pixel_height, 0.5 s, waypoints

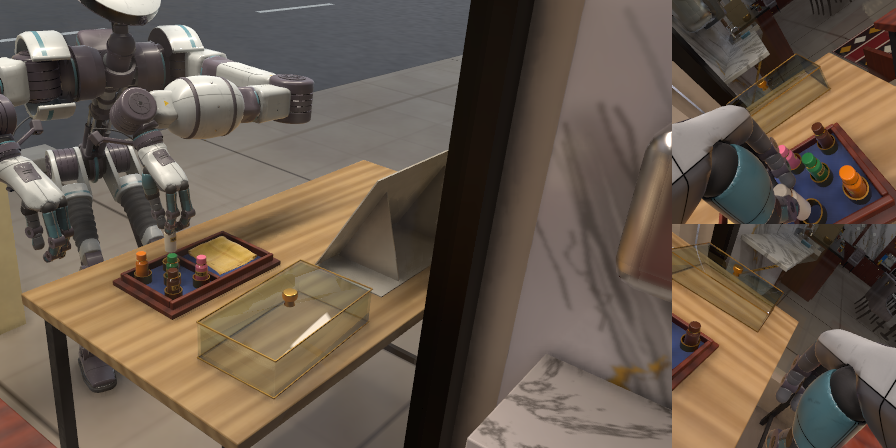R -490 635 1152, 0 100 0, 81 0 -59, 33, tips 21 31 153, 30 85 155, 6 84 154. L -315 680 1366, 4 100 -2, -80 4 60, 10, tips 22 -41 153, 30 -71 155, 6 -72 154. Camera 803, 3 43 90, 100 -7 0

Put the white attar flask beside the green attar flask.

R046245167500500500501t500500500i500500500m500500500 L167225117500500500490t499493498i500504499m500505498
